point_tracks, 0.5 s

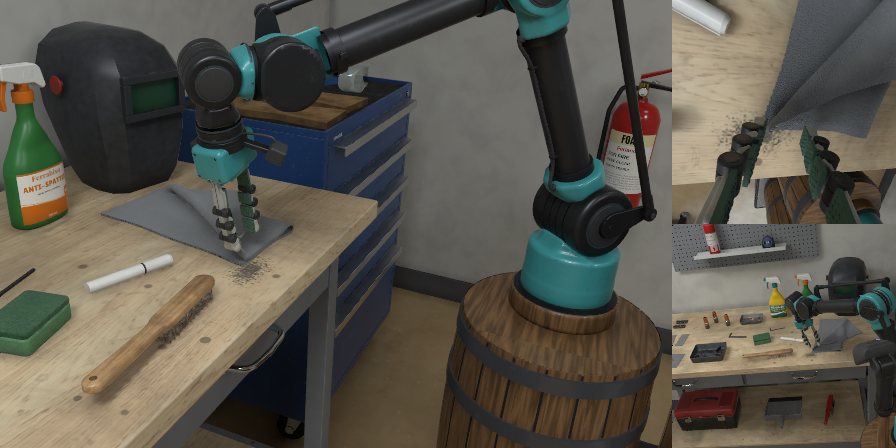R -146 8 981, 7 79 60, 46 -56 69, 38. Camera 1370, 5 -91 -41
0: (226.1, 161.5, 0.909)
1: (228.9, 239.2, 0.961)
2: (250.1, 217.7, 1.001)

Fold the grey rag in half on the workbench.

0: (231.3, 112.0, 0.980)
1: (229.7, 188.3, 1.026)
2: (251.9, 172.8, 1.066)
